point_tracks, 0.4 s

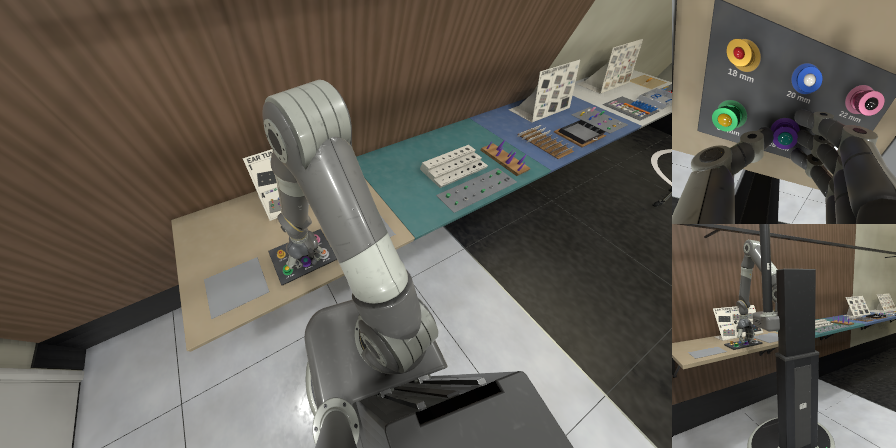R -126 144 911, 0 57 82, 72 -57 40, 29, tips 0 -26 176, 30 22 177, 0 27 179, -30 21 177. Base. Camera 871, 0 -57 -82
0: (300.4, 243.9, 0.812)
1: (299.3, 262.4, 0.901)
2: (308.7, 254.7, 0.921)
3: (0.000, -0.026, 0.176)
4: (0.030, 0.022, 0.177)
5: (0.000, 0.027, 0.179)
6: (-0.030, 0.021, 0.177)
base: (0.000, 0.000, 0.000)

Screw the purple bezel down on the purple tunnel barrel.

0: (300.3, 243.9, 0.813)
1: (300.0, 257.9, 0.913)
2: (308.0, 259.1, 0.910)
3: (0.000, -0.019, 0.174)
5: (0.000, 0.018, 0.177)
6: (-0.030, 0.020, 0.177)
